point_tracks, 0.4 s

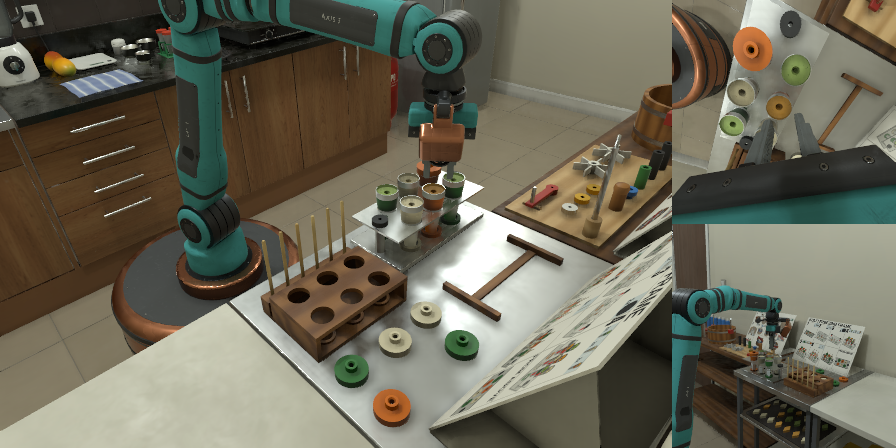R 186 -97 859, 5 82 57, 98 7 -20, 30. Camera 570, -5 -82 -56
0: (442.4, 106.1, 0.791)
1: (423.5, 169.0, 0.864)
2: (451.6, 170.3, 0.854)

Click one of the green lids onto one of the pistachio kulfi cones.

0: (454.7, 162.2, 0.710)
1: (432.3, 226.6, 0.783)
2: (464.1, 228.9, 0.773)
